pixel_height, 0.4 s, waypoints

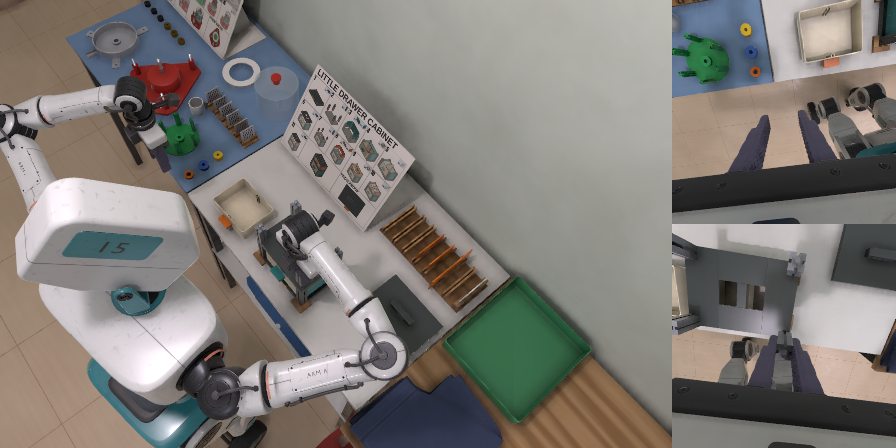R -26 1199 465, 0 100 0, 63 0 -78, 21. L -405 1156 763, 0 100 0, 63 0 -78, 44. Base. Camera 1402, 4 89 45, 100 -5 0

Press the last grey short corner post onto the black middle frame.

R301275200500500500479 L159159247 B500500500
